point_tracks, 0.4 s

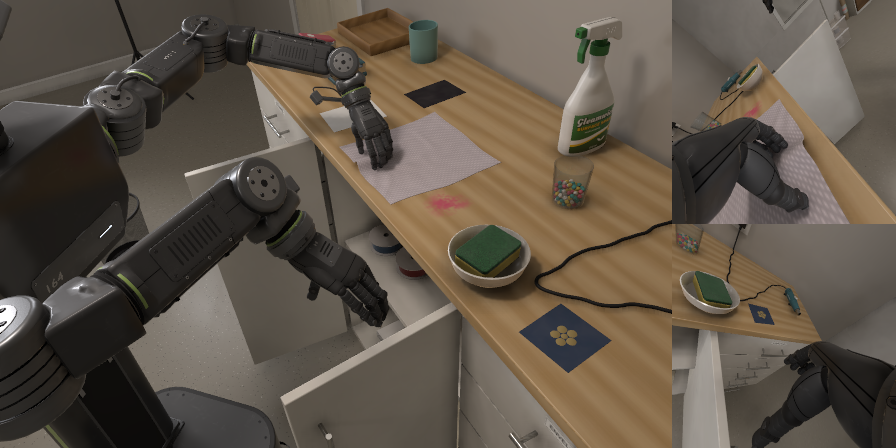R 14 102 732, 12 76 64, 93 14 -34, 81, tips 13 -10 103, 18 89 104, 3 90 105, -11 90 102, -24 88 86. L 71 -146 1206, 13 76 63, -44 -53 73, 60, tips 11 -2 105, 17 -73 106, 4 -76 105, -10 -73 102, -23 -74 92. Camera 1562, -13 -76 -64
0: (334.3, 232.4, 0.655)
1: (310.9, 293.1, 0.749)
2: (381.8, 307.2, 0.714)
3: (0.013, -0.010, 0.103)
4: (0.018, 0.089, 0.104)
5: (0.003, 0.090, 0.105)
6: (-0.011, 0.090, 0.102)
7: (-0.024, 0.088, 0.086)
10: (361.9, 107.1, 1.130)
11: (359.0, 148.4, 1.235)
12: (376.5, 164.3, 1.177)
13: (0.011, -0.002, 0.105)
14: (0.017, -0.073, 0.106)
15: (0.004, -0.076, 0.105)
16: (-0.010, -0.073, 0.102)
17: (-0.023, -0.074, 0.092)

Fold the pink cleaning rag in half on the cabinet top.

0: (334.9, 232.3, 0.655)
1: (311.4, 293.0, 0.749)
2: (382.3, 307.2, 0.715)
10: (361.7, 100.0, 1.121)
11: (358.5, 142.4, 1.226)
12: (376.5, 158.1, 1.168)
13: (0.013, -0.003, 0.105)
14: (0.017, -0.075, 0.105)
16: (-0.010, -0.072, 0.102)
17: (-0.023, -0.073, 0.092)
